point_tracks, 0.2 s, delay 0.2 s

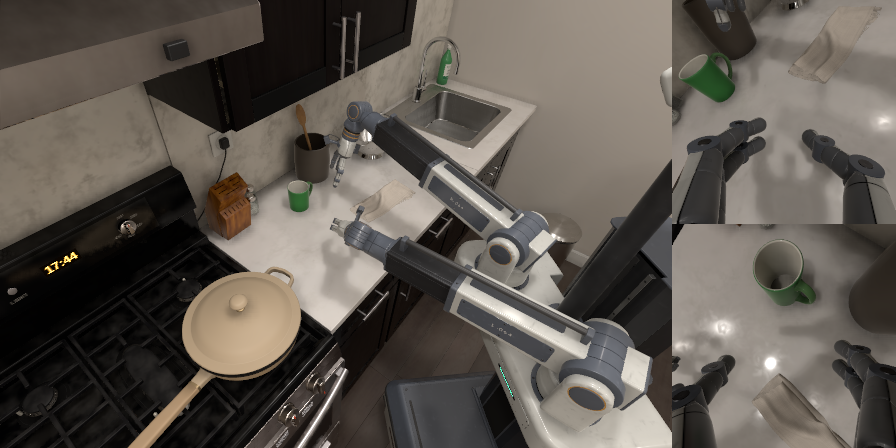R -2 -181 1348, -32 76 57, -2 -61 80, 108, tips 0 -63 145, 12 62 147, -12 62 147. L 37 19 1232, -10 -5 99, 92 39 11, 39, tips 0 28 145, 12 -27 147, -12 -28 147. Camera 952, 2 -72 -69
0: (345.7, 144.0, 1.280)
1: (334.8, 182.2, 1.297)
2: (334.3, 164.6, 1.399)
3: (0.000, -0.063, 0.145)
4: (0.012, 0.062, 0.147)
5: (-0.012, 0.062, 0.147)
10: (351.6, 231.4, 1.113)
11: (354.4, 232.2, 1.236)
12: (338.2, 225.4, 1.229)
13: (0.000, 0.028, 0.145)
14: (0.012, -0.027, 0.147)
15: (-0.012, -0.028, 0.147)

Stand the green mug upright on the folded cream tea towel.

0: (319.5, 144.1, 1.276)
1: (309.0, 182.5, 1.293)
2: (303.2, 162.4, 1.386)
3: (0.000, -0.064, 0.146)
4: (0.012, 0.063, 0.147)
10: (343.9, 241.7, 1.081)
11: (348.7, 239.4, 1.203)
12: (331.7, 233.1, 1.197)
13: (0.000, 0.029, 0.145)
15: (-0.012, -0.027, 0.147)
